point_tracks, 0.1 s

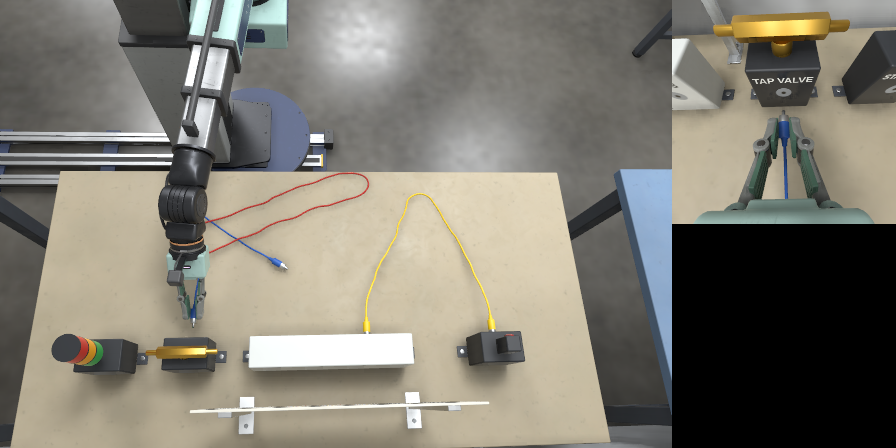R -291 175 1001, -2 93 36, -100 0 -8, 13. Camera 1073, 6 -34 -94
0: (187.3, 255.5, 0.959)
1: (200.5, 309.0, 1.003)
2: (183.7, 309.2, 1.000)

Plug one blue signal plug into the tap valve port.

0: (186.7, 257.1, 0.956)
1: (196.7, 310.7, 1.000)
2: (186.5, 310.9, 0.998)
